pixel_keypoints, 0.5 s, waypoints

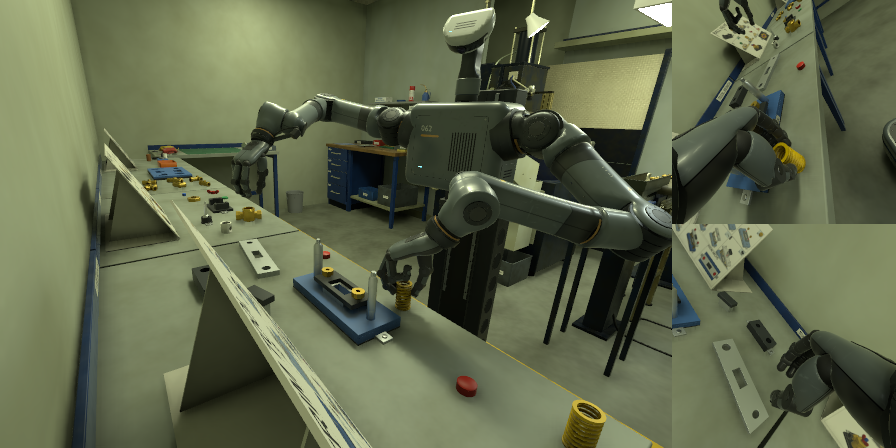R -227 -91 896, -3 95 30, -53 24 -81, 29, tips 17 24 123, 26 70 125, 6 70 125, -13 40 67. L 142 130 669, -2 95 31, 90 15 -42, 24, tips 17 -28 123, 25 -68 125, 6 -69 124, -13 -40 60. Base. Camera 1232, 2 -95 -31

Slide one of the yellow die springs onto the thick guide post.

R414382500422447496411451504t500500500i500500500m500500500r500500500 L566486496569572502553568490t501488497i499507498m500506499r500499498 B500500500
